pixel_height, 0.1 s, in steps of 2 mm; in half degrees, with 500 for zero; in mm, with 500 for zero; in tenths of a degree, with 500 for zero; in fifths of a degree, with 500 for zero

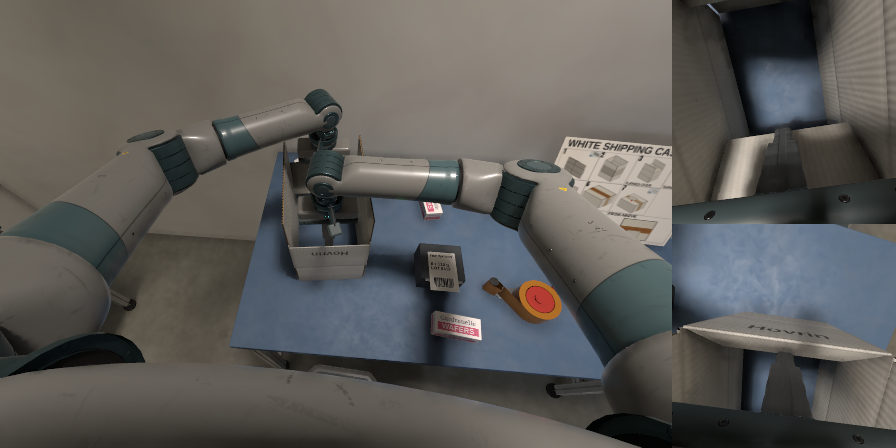R -18 681 372, 0 100 1, -100 0 -3, 0. L -31 683 555, 0 100 0, -100 0 -3, 0. Base. Head 8 58. Camera 1625, 0 85 53, 100 0 0

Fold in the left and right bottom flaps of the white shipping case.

R328240472500500500500 L324185471501500500500
